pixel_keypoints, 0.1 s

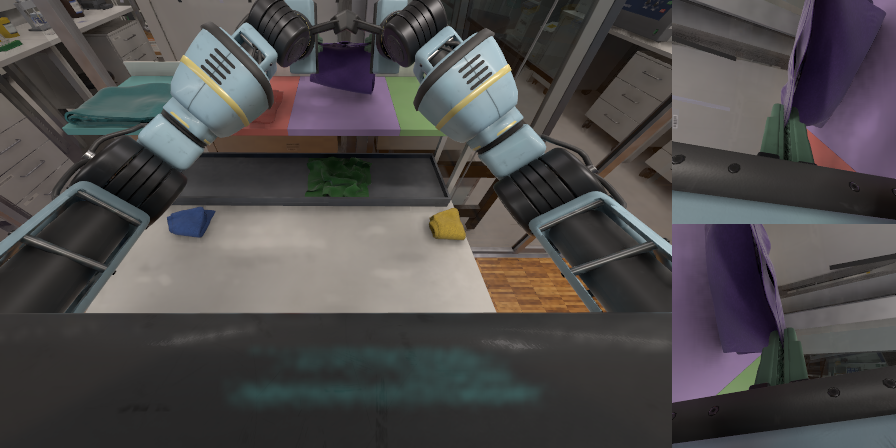R 78 -405 542, -20 -53 83, 0 -84 -54, 3. L -42 -405 542, 22 -52 82, 0 84 54, 3. Base. Head 0 52. Camera 1437, 0 -62 -78

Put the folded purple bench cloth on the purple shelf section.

R553242520533255514533243522 L463240517481254512480240519 B500500500 E500500
